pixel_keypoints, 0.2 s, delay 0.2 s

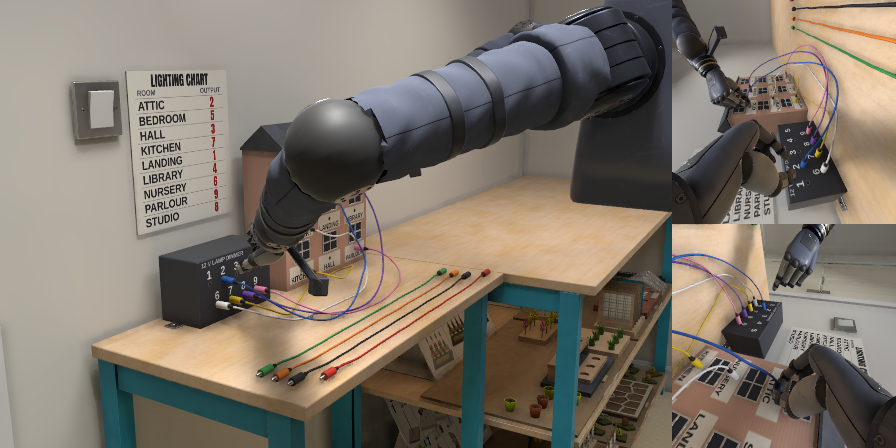R -55 -79 1379, -63 48 62, -62 17 -77, 0, tips 17 36 124, 18 56 126, 7 45 63, -11 43 56, -22 41 51. L -139 64 1162, -66 46 60, -51 32 -80, 6, tips 15 -32 124, 16 -62 126, 7 -43 75, -10 -40 66, -21 -39 59. Base. Camera 1199, -1 -98 -21

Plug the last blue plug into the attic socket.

R510387502475436503466439500t500514495i501485494m500500501r500500500l500500500 L459509501408562503416555500t500500500i500500500m500500500r500500500l500500500 B500500500
